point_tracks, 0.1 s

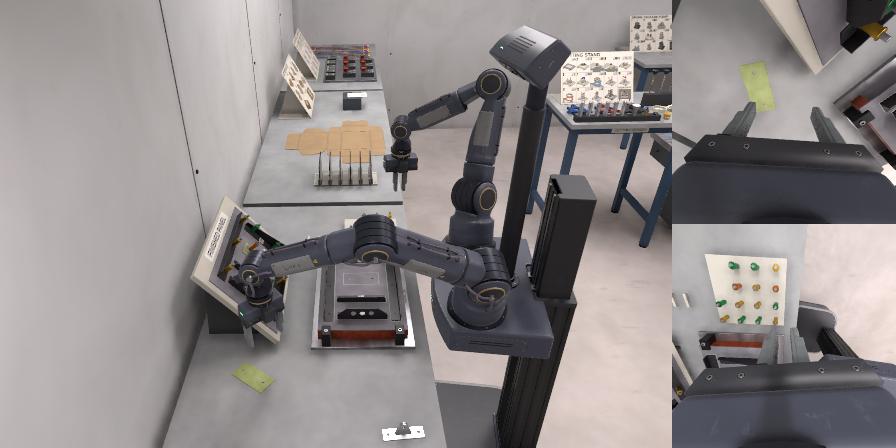R 224 -130 1853, 3 84 54, 99 -9 8, 17. L -189 294 1400, 3 84 54, 79 -35 50, 80. Base. Camera 1966, -3 -84 -54
0: (399.8, 155.1, 1.789)
1: (393.2, 186.5, 1.852)
2: (403.6, 185.7, 1.855)
10: (259.2, 298.9, 1.335)
11: (279.9, 324.8, 1.425)
12: (247.9, 341.9, 1.375)
base: (0.000, 0.000, 0.000)

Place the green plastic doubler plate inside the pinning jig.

0: (399.7, 155.1, 1.789)
1: (393.3, 186.5, 1.852)
2: (403.6, 185.7, 1.855)
10: (246.7, 311.7, 1.320)
11: (266.5, 335.4, 1.416)
12: (237.5, 356.6, 1.355)
